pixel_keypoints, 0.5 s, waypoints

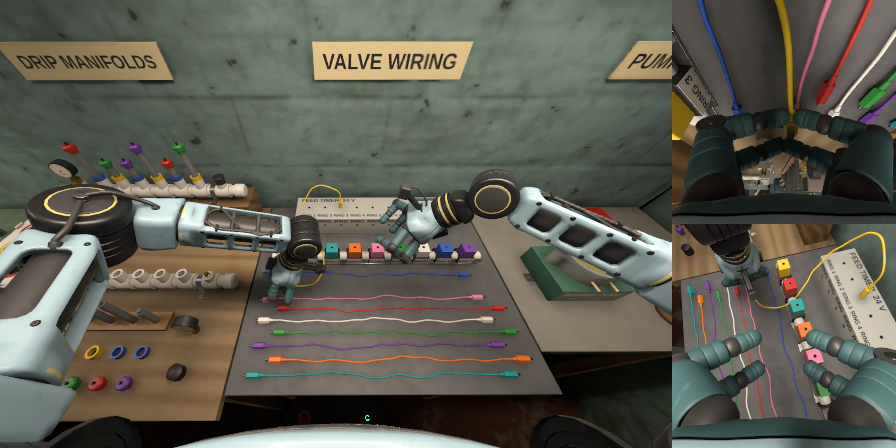R 102 28 501, -66 35 66, 26 -73 64, 39, tips 19 -28 112, 19 27 112, -19 28 112, -19 -28 112. L -156 166 590, -42 63 65, 11 75 -66, 1, tips 19 15 107, 19 -2 107, -19 -5 111, -19 5 111. Base. Head 0 49. Camera 592, 0 -66 -75

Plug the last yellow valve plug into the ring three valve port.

R587493520528526477533493488t500500500i500500500m500500500r500500500 L438523400441573431442566424t500492495i500512489m500518484r500482484 B500500500
